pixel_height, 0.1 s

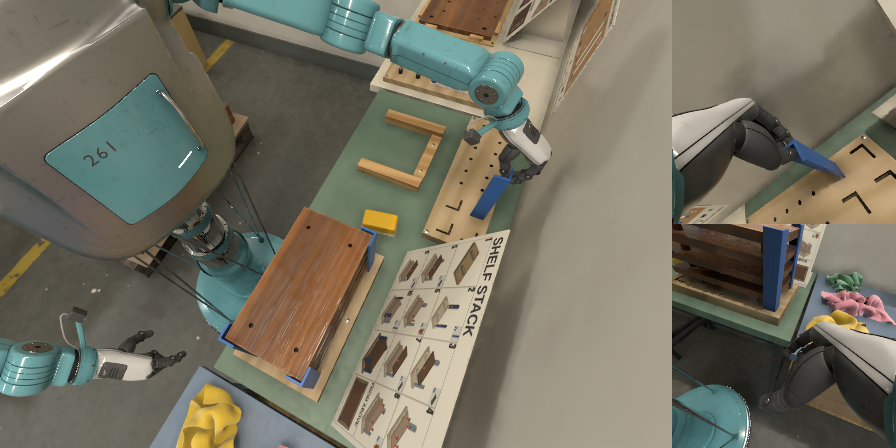R -422 754 98, 11 87 49, 87 15 -48, 49, tips 15 4 124, 15 92 126, 6 43 72. L 327 611 409, 0 100 0, -90 0 44, 1, tips 15 -38 124, 21 -54 125, 4 -54 125. Base. Camera 808, -6 89 45, 100 6 0

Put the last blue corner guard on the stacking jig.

R163344054500500500499t500500500i500500500m500500500 L512171209500500500499t500491497i499506498m500504498
